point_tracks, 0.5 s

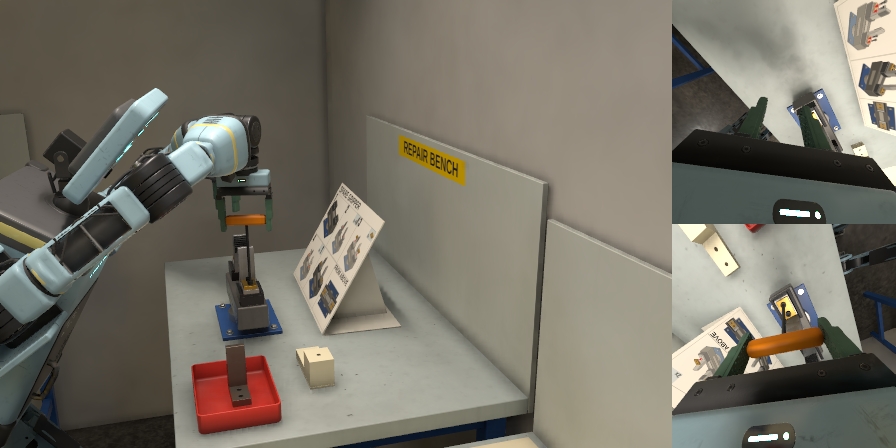R -198 3 1502, 2 96 28, -100 2 3, 89. L -287 -48 1800, 2 96 28, 86 12 -50, 46. Base. Camera 1546, -2 -96 -28
0: (242.2, 171.1, 1.468)
1: (270.1, 224.0, 1.500)
2: (220.8, 224.7, 1.503)
10: (223.4, 160.2, 1.767)
11: (236.3, 206.2, 1.784)
12: (216.9, 203.6, 1.817)
base: (0.000, 0.000, 0.000)

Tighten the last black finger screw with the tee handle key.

0: (243.4, 171.5, 1.468)
1: (252.0, 230.8, 1.458)
2: (241.3, 219.0, 1.547)
10: (223.5, 160.2, 1.768)
11: (236.4, 206.3, 1.785)
12: (217.0, 203.6, 1.817)
